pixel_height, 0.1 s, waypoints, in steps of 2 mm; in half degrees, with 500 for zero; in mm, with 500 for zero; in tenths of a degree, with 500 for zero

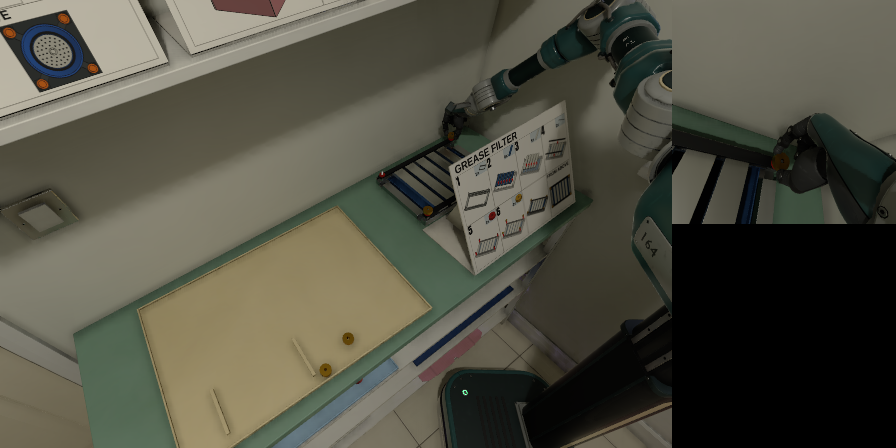R 340 740 1012, 0 100 1, -31 -1 95, 6, tips 6 30 124, 24 59 125, 7 44 69, -10 41 62, -22 41 56. Base. Camera 1649, -5 76 65, 100 7 0

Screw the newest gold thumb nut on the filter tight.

R450132455500500500494t512510497i493493497m500500499r500500500l500500499 B501500500
